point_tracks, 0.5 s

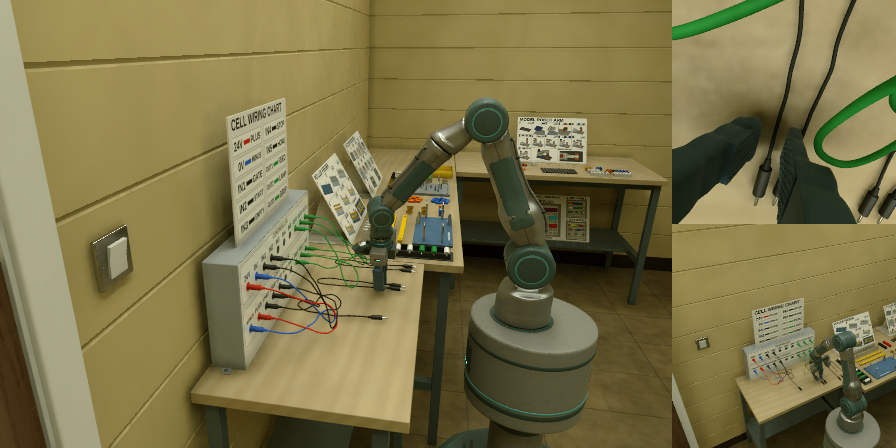R 140 179 1554, 5 85 52, 24 -52 82, 22. Base. Camera 716, 0 -94 -34
0: (379.8, 248.8, 1.492)
1: (378.9, 284.9, 1.537)
2: (381.2, 276.7, 1.571)
base: (0.000, 0.000, 0.000)

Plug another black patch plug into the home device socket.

0: (385.4, 251.9, 1.493)
1: (384.4, 288.0, 1.538)
2: (386.6, 279.4, 1.574)
